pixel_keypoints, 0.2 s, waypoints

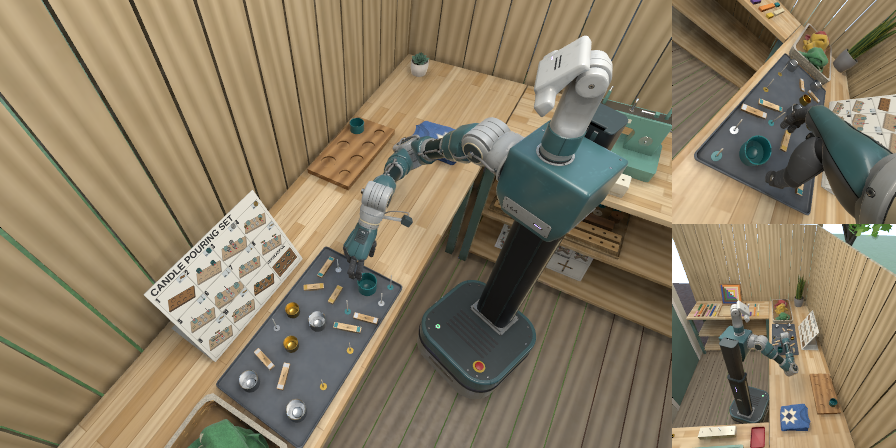R 83 121 1241, 7 61 79, -53 69 -49, 73, tips 15 3 124, 24 91 125, 7 92 125, -10 41 66, -22 40 59. Base. Camera 1187, -6 -61 -79

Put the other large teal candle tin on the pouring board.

R526537495536552497519590493t500501500i500499500m500499500r500500499l500500500 B500500500
